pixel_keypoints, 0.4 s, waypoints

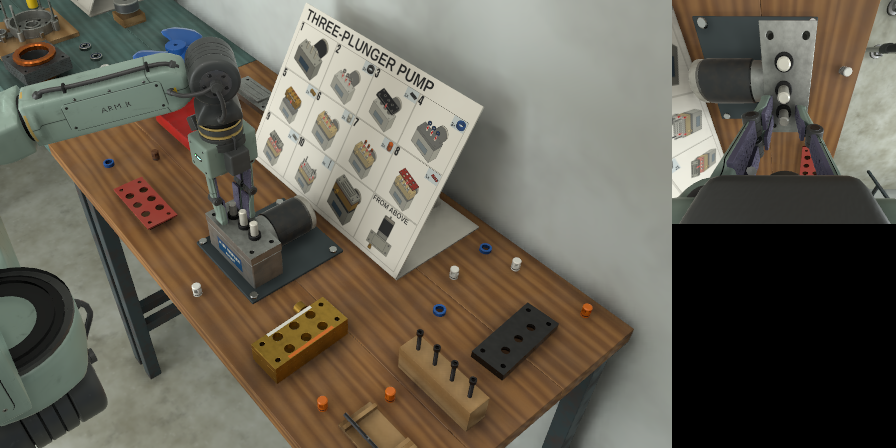R -162 -26 1092, 1 72 69, -78 43 -45, 29. Base. Camera 826, -1 -72 -69

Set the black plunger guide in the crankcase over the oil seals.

R387363482409447483383467483 B500500500
